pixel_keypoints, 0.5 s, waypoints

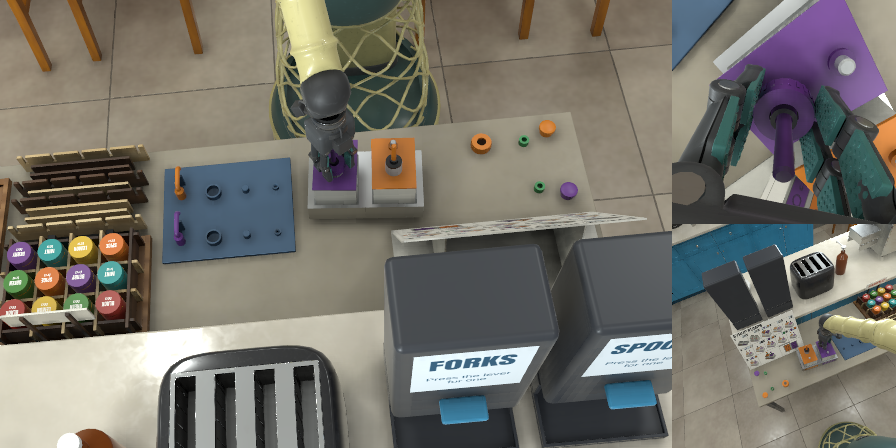R -4 -124 1569, 6 46 88, 81 -54 23, 41. Camera 2289, -5 -45 -89

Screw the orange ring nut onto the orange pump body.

R494354501483419500513390502
